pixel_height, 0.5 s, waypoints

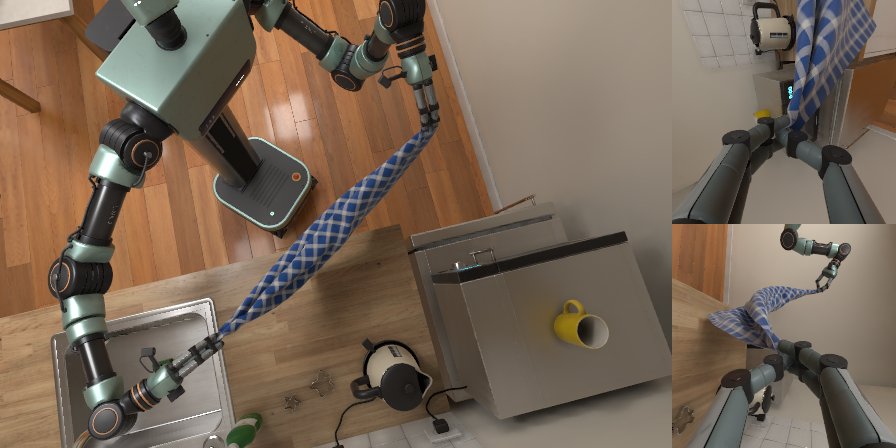R -270 845 -127, 77 21 60, 18 -98 11, 0, tips 0 3 143, 12 1 146, -12 6 147. L 210 763 362, 34 56 -76, -1 81 59, 0, tips 0 -1 142, 12 -1 147, -12 -2 147. Camera 1225, 0 99 17, 100 0 0

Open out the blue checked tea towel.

R213342380500500500500t500527479i500475484m500472482 L428121462500499500500t500475482i500527483m500527483
